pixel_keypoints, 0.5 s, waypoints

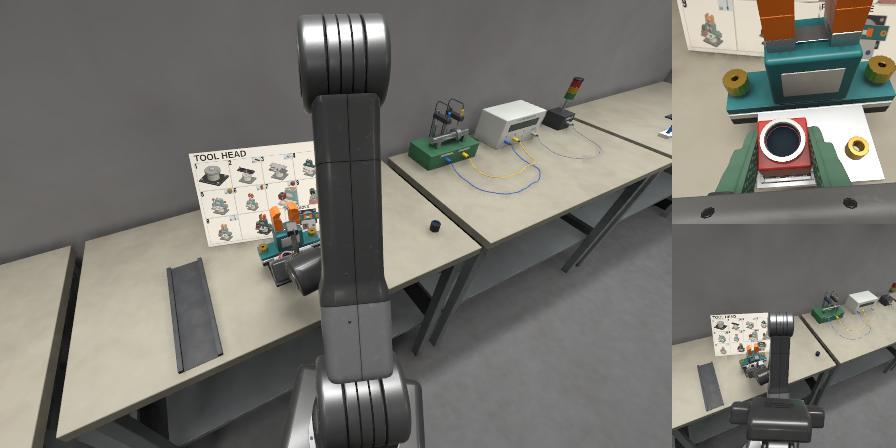R -129 96 802, -34 1 94, 90 -30 33, 39. Base. Camera 736, 0 -73 -68

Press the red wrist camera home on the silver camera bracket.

R461557494448552503455548487 B500500500
